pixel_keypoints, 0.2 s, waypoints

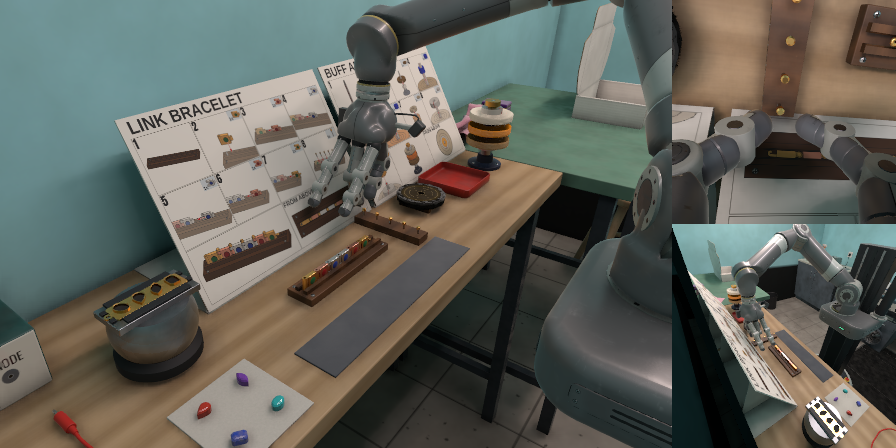R 54 -60 966, -6 92 40, -54 31 -78, 17, tips 0 -22 176, 30 121 160, 0 19 178, -30 125 157. Camera 473, 0 -88 -48

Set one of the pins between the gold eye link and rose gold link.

R532370507532457509521466505t500500500i500505496m500501500r500501500
